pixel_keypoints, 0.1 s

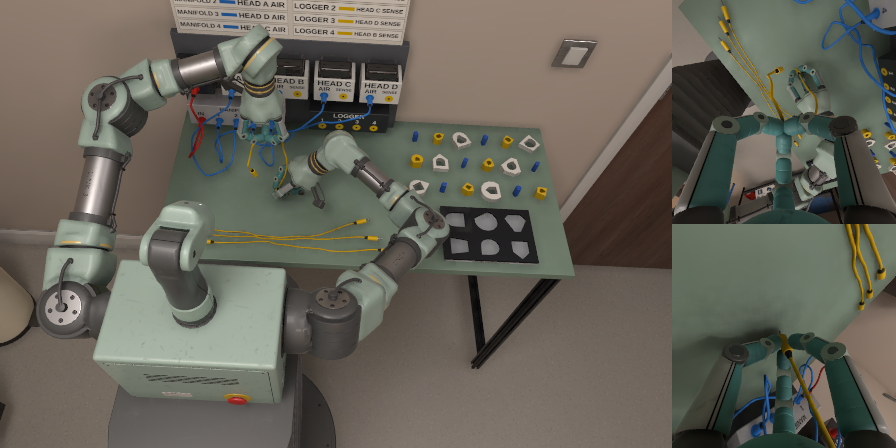R -150 -90 1399, -68 37 64, -73 -38 -57, 9, tips 0 -11 147, 12 7 147, -11 6 148. L -156 -188 1159, -5 53 85, 3 -85 53, 0, tips 0 8 133, 7 -4 134, -7 -4 134. Base. Camera 2035, 5 -53 -85

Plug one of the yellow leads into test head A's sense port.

R472419500446450498439446502t500510494i487492491m515492490 L425312500429368498428375501t500495497i495504496m506504496 B500500500
